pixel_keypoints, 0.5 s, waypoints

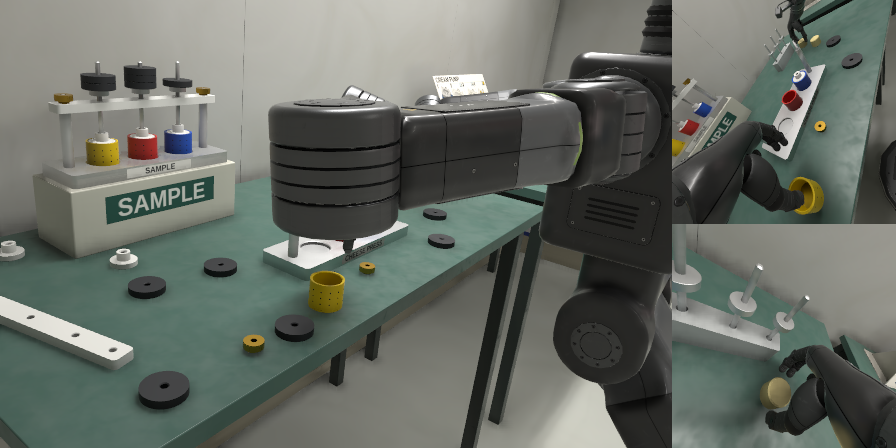R 142 -114 1466, -8 93 35, -47 -35 81, 59, tips 15 10 124, 24 83 126, 6 84 126, -10 40 66, -21 39 60. L 9 14 863, -9 93 35, 22 36 -91, 69, tips 15 -5 125, 24 -89 126, 6 -89 125, -10 -40 66, -22 -40 59. Base. Camera 1272, 9 -93 -35

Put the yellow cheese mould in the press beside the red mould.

R558368500562442498543427502t500499500i500500500m500500500r500500500l500500500 L498457486496586487487551485t500500500i500499500m500500500r500500500l500500500 B500500500
